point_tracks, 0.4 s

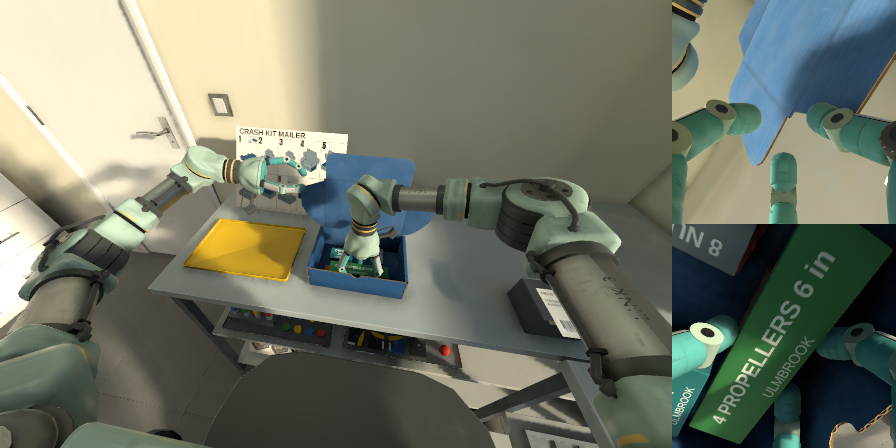R 63 134 626, -2 81 58, -15 57 -81, 48, tips 0 -39 147, 24 16 145, -23 16 145. L -96 -110 599, 97 12 23, -26 40 88, 33, tips 0 24 146, 21 -12 146, -21 -12 147. Base. Head 9 42. Camera 1412, 0 -74 -67
0: (361.6, 237.8, 0.556)
1: (358.4, 262.7, 0.653)
2: (356.8, 281.0, 0.598)
3: (0.000, -0.039, 0.147)
4: (0.024, 0.016, 0.145)
5: (-0.023, 0.016, 0.145)
10: (251.5, 173.6, 0.572)
11: (297.8, 186.8, 0.622)
12: (300.1, 175.7, 0.576)
13: (0.000, 0.024, 0.146)
14: (0.021, -0.012, 0.146)
15: (-0.021, -0.012, 0.147)
base: (0.000, 0.000, 0.000)
head: (0.166, 0.733)

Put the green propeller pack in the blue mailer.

0: (361.7, 237.8, 0.557)
1: (358.7, 259.8, 0.663)
2: (356.6, 284.3, 0.589)
3: (0.000, -0.047, 0.147)
4: (0.037, 0.022, 0.146)
5: (-0.036, 0.022, 0.146)
10: (251.6, 173.6, 0.572)
11: (297.9, 186.8, 0.623)
12: (300.3, 175.8, 0.576)
14: (0.021, -0.013, 0.146)
